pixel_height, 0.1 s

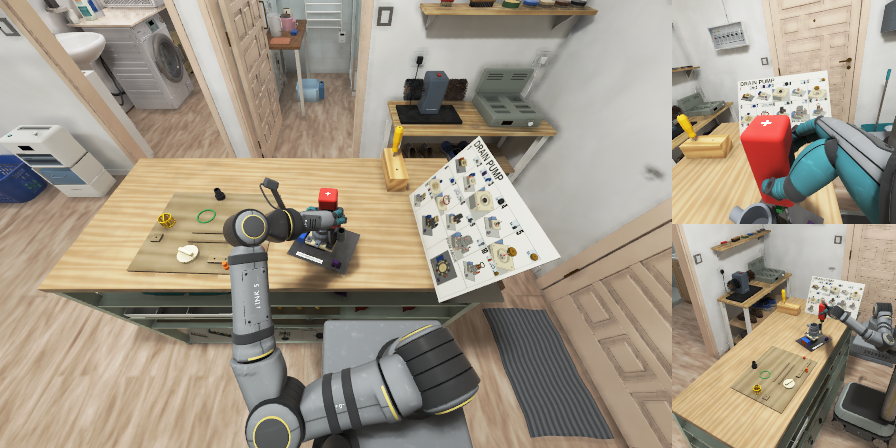R -17 438 371, 19 60 77, 97 -1 -23, 36, tips 11 14 104, 21 62 106, 5 63 106. Base. Head 0 53. Camera 675, 0 80 60, 100 0 0

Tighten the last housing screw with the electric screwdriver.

R328211234500500500485t503531491i498485496m500485495 B500500500 E501500
